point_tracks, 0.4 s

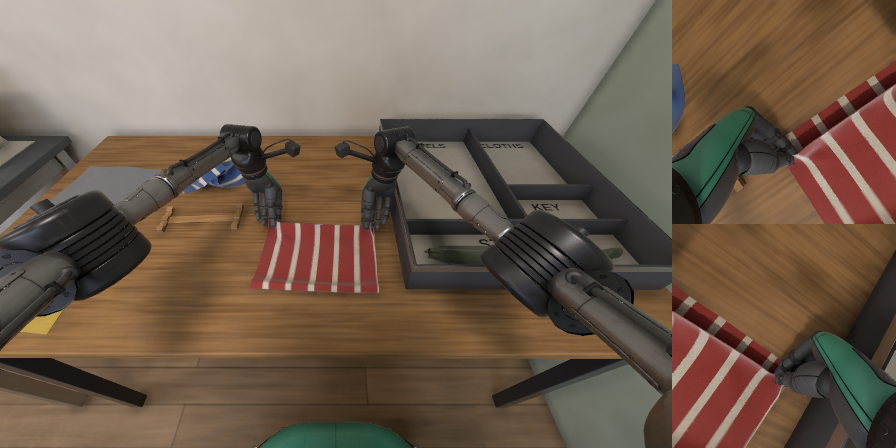R 78 1 680, -11 97 21, -2 -21 98, 0, tips 15 48 124, 20 56 127, 3 49 126, -13 47 122, -28 49 110. L -157 -7 688, 5 98 20, -10 21 -97, 0, tips 14 -41 126, 23 -50 126, 4 -50 127, -13 -46 122, -28 -49 109. Base. Head 0 43. Camera 535, 0 -67 -74
0: (372.4, 175.3, 0.655)
1: (366.3, 224.2, 0.670)
2: (365.2, 222.5, 0.690)
3: (0.015, 0.048, 0.124)
4: (0.020, 0.056, 0.127)
5: (0.003, 0.049, 0.126)
6: (-0.013, 0.047, 0.122)
7: (-0.028, 0.049, 0.110)
10: (268.5, 172.5, 0.663)
11: (272.2, 221.0, 0.678)
12: (274.7, 219.5, 0.698)
13: (0.014, -0.041, 0.126)
14: (0.023, -0.050, 0.126)
15: (0.004, -0.050, 0.127)
16: (-0.013, -0.046, 0.122)
17: (-0.028, -0.049, 0.109)
base: (0.000, 0.000, 0.000)
head: (-0.001, 0.749)

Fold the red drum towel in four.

0: (371.5, 175.1, 0.661)
1: (366.0, 223.6, 0.674)
2: (364.9, 222.1, 0.694)
3: (0.018, 0.070, 0.114)
4: (0.019, 0.039, 0.120)
5: (0.005, 0.041, 0.122)
7: (-0.027, 0.050, 0.110)
10: (270.1, 172.1, 0.670)
11: (272.8, 220.4, 0.682)
12: (275.4, 219.0, 0.702)
13: (0.018, -0.068, 0.115)
14: (0.020, -0.036, 0.120)
15: (0.005, -0.041, 0.123)
16: (-0.013, -0.047, 0.122)
